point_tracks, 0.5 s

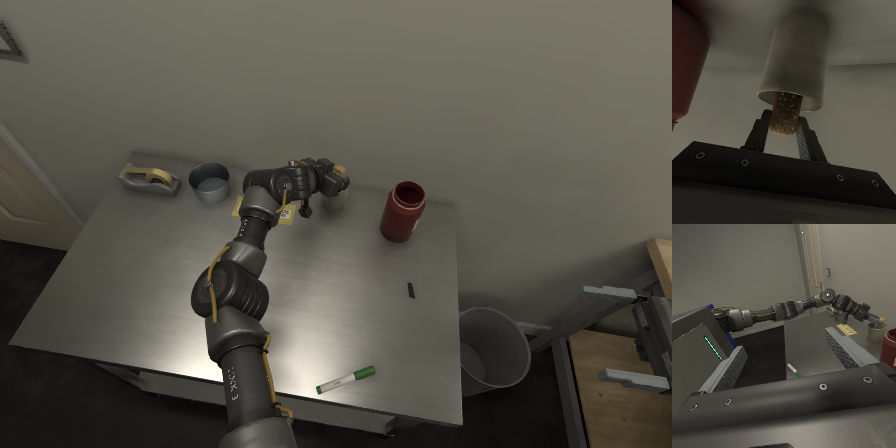R 368 150 525, -99 -13 8, 15 -79 60, 110. L 3 -134 1000, 46 -21 86, -79 -53 29, 35. Camera 876, 8 -56 -83
0: (689.2, 343.2, 0.515)
1: (611.6, 378.1, 0.486)
2: (586.3, 288.7, 0.564)
10: (313.4, 177.5, 0.896)
11: (328.0, 167.6, 1.008)
12: (344.5, 177.9, 0.992)

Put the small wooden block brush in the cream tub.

0: (689.2, 343.3, 0.515)
1: (611.6, 378.3, 0.486)
2: (586.4, 288.8, 0.564)
10: (313.1, 183.0, 0.913)
11: (328.8, 173.5, 1.023)
12: (342.2, 181.9, 1.010)
